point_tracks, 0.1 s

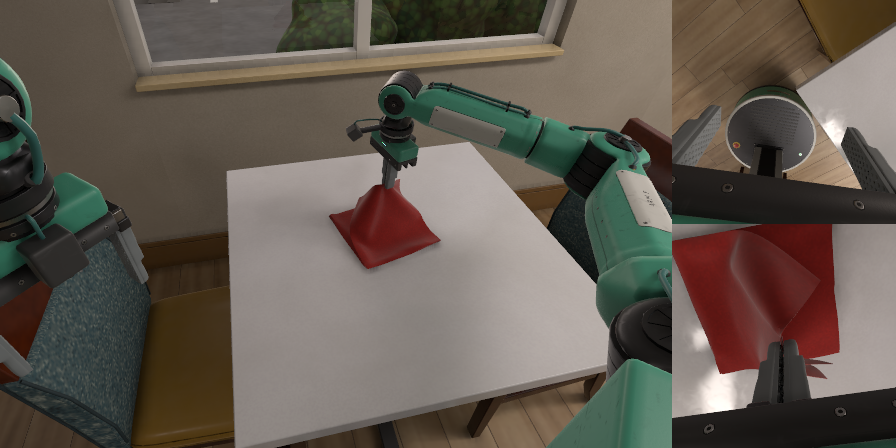R 118 -96 911, -2 71 70, -45 -63 63, 2. L -240 82 381, 0 74 67, 54 -56 63, 110. Camera 1428, 0 -74 -67
0: (393.9, 134.5, 0.827)
1: (389.9, 183.3, 0.904)
2: (384.7, 177.7, 0.918)
10: (12.2, 213.5, 0.300)
11: (138.5, 266.7, 0.421)
12: (8.3, 364.4, 0.340)

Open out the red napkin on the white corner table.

0: (409.7, 129.8, 0.774)
1: (404.7, 183.1, 0.848)
2: (399.4, 178.0, 0.861)
10: (12.5, 213.5, 0.301)
11: (138.7, 266.6, 0.422)
12: (8.6, 364.1, 0.340)
